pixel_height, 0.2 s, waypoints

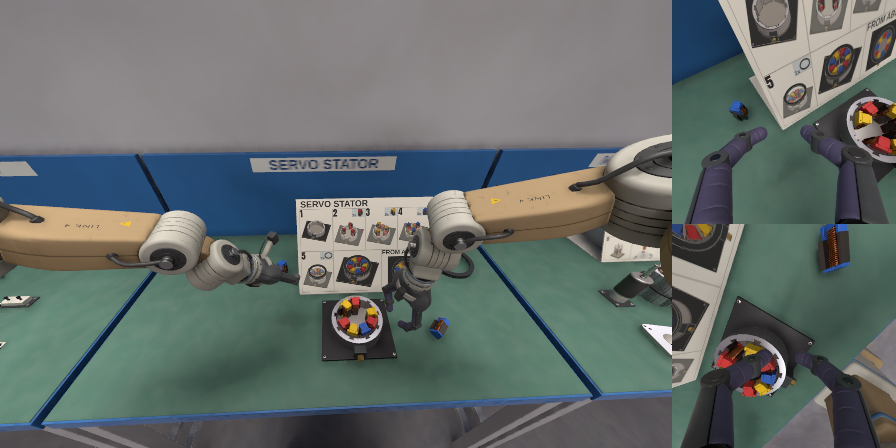R 147 505 302, -11 99 7, 49 11 -86, 27, tips 0 -22 146, 0 21 146. L -129 461 397, 31 75 58, 88 0 -48, 38, tips 0 27 146, 0 -27 147. Base. Head -1 37. Camera 612, 0 60 80, 100 0 0

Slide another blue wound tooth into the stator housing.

R420312108501481527505t500498500i500503501 L287272152500500500499i500500500 B500500500
